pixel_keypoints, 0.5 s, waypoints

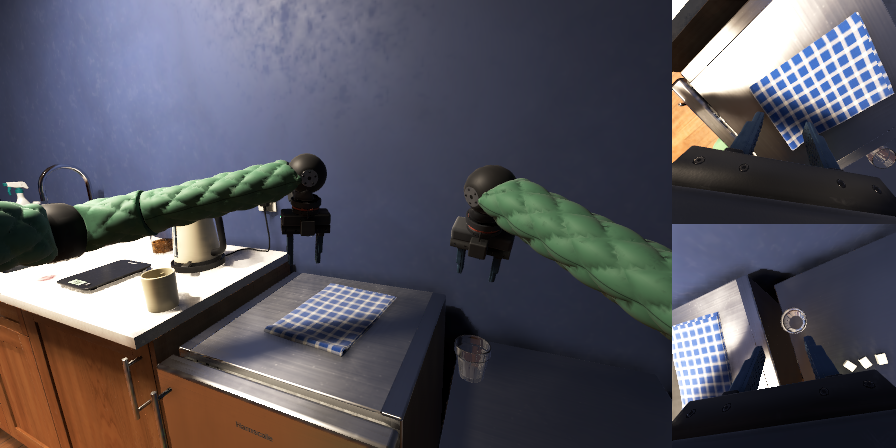R 304 102 723, 14 78 61, 86 22 -47, 55. L -77 83 811, -6 93 36, 97 -2 23, 55. Camera 591, -4 -97 -24

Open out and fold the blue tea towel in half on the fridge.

R655501520643557515672564519 L515498571517557581498563565
